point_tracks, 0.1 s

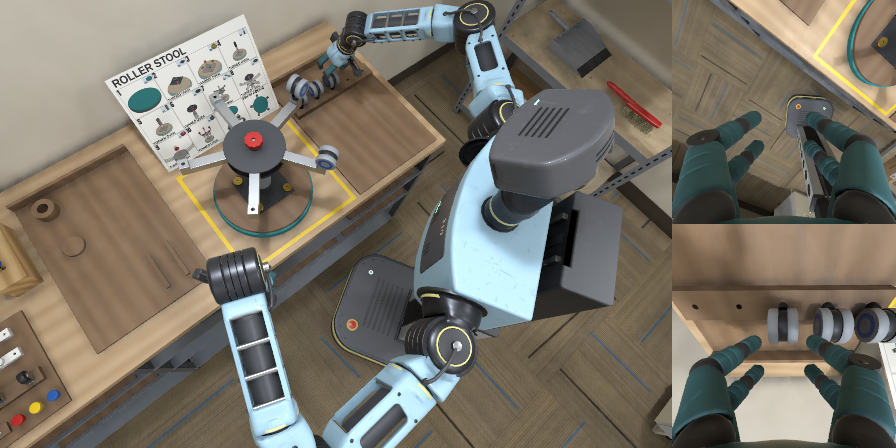R -14 -509 1222, -31 6 95, -77 57 -29, 46, tips 18 -31 131, 19 31 131, -19 31 131, -19 -31 131. L -155 148 719, -9 35 93, 30 -88 36, 45, tips 18 30 131, 19 -31 131, -19 -31 131, -19 31 131. Base. Camera 1861, 9 -35 -93
0: (342.9, 47.6, 1.108)
1: (338.5, 61.7, 1.232)
2: (322.9, 70.8, 1.213)
3: (0.018, -0.031, 0.131)
4: (0.019, 0.031, 0.131)
5: (-0.019, 0.031, 0.131)
6: (-0.019, -0.031, 0.131)
10: (245.6, 288.5, 0.607)
11: (260.2, 284.4, 0.731)
12: (247.4, 317.0, 0.707)
13: (0.018, 0.030, 0.131)
14: (0.019, -0.031, 0.131)
15: (-0.019, -0.031, 0.131)
16: (-0.019, 0.031, 0.131)
base: (0.000, 0.000, 0.000)

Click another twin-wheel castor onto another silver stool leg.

0: (342.8, 50.5, 1.117)
1: (338.4, 64.2, 1.241)
2: (323.0, 73.2, 1.222)
10: (245.7, 288.6, 0.607)
11: (260.2, 284.6, 0.731)
12: (247.5, 317.0, 0.707)
13: (0.019, 0.030, 0.131)
15: (-0.019, -0.030, 0.131)
